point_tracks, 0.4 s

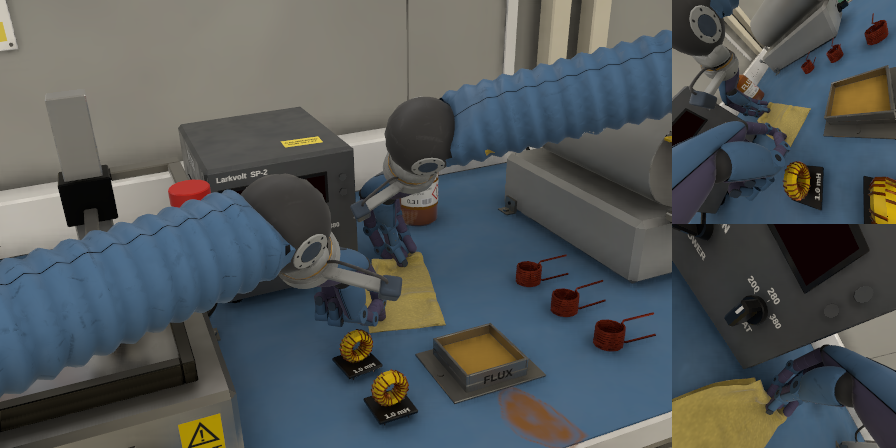R 85 43 942, 22 82 52, -47 -38 80, 0, tips 14 34 144, 25 45 142, 5 44 143, -10 42 137. L 15 141 763, 7 88 47, -33 47 -82, 0, tips 35 -90 107, 29 -118 142, 6 -31 68, -9 -29 62. Camera 463, -5 -90 -43
0: (380.1, 180.7, 0.879)
1: (399.9, 257.0, 0.934)
2: (392.2, 251.1, 0.950)
3: (0.014, 0.034, 0.144)
4: (0.025, 0.045, 0.142)
5: (0.005, 0.044, 0.143)
6: (-0.010, 0.042, 0.137)
10: (341.0, 256.7, 0.707)
11: (345.7, 352.9, 0.755)
12: (351.2, 342.1, 0.771)
13: (0.035, -0.090, 0.107)
14: (0.029, -0.118, 0.142)
15: (0.006, -0.031, 0.068)
16: (-0.009, -0.029, 0.062)

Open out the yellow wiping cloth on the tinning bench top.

0: (398.1, 162.6, 0.878)
1: (407.7, 245.5, 0.925)
2: (398.9, 240.3, 0.940)
3: (0.017, 0.061, 0.140)
4: (0.020, 0.032, 0.136)
5: (0.006, 0.034, 0.138)
6: (-0.010, 0.043, 0.137)
10: (341.4, 258.6, 0.709)
11: (345.1, 355.3, 0.755)
12: (350.7, 344.6, 0.772)
14: (0.029, -0.115, 0.143)
15: (0.006, -0.030, 0.068)
